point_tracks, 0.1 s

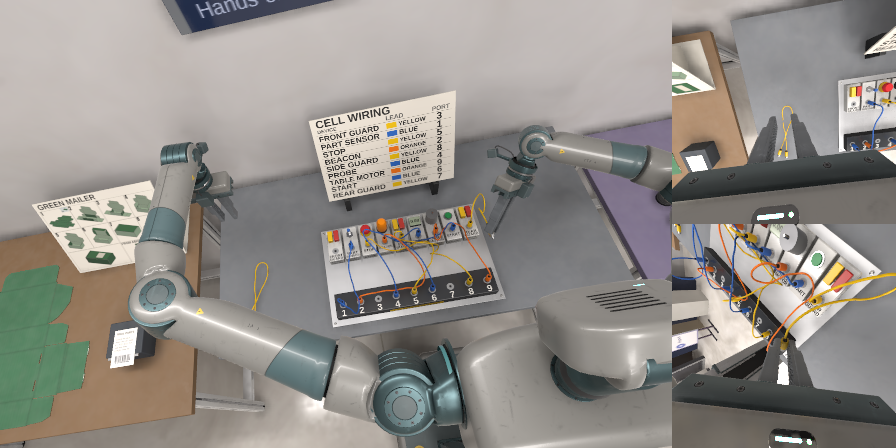R 442 11 1077, -19 83 53, 77 -21 61, 13. L -305 -26 1074, 15 45 88, 98 -19 -7, 26. Base. Camera 1163, -15 -46 -88
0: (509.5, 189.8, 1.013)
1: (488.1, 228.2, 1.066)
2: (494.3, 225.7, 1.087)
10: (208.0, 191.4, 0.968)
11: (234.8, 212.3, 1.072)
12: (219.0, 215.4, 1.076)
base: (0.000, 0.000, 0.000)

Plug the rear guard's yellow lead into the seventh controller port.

0: (510.7, 200.3, 0.984)
1: (484.8, 236.1, 1.045)
2: (486.6, 233.5, 1.060)
10: (208.1, 191.4, 0.969)
11: (234.9, 212.3, 1.072)
12: (219.0, 215.3, 1.076)
